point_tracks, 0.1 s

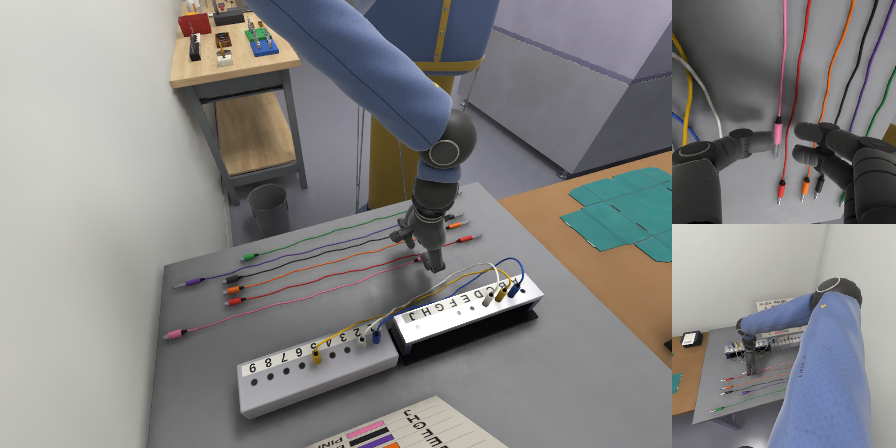R 212 68 758, 14 50 85, -34 -79 52, 21, tips 0 -23 159, 15 21 160, -15 21 160. Base. Camera 652, -5 -68 -73
0: (424.7, 226.5, 0.655)
1: (423.2, 256.8, 0.747)
2: (415.3, 243.2, 0.768)
3: (0.000, -0.023, 0.159)
4: (0.015, 0.021, 0.160)
5: (-0.015, 0.021, 0.160)
base: (0.000, 0.000, 0.000)

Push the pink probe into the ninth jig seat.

0: (424.9, 227.7, 0.657)
1: (423.5, 257.8, 0.749)
2: (415.6, 244.1, 0.770)
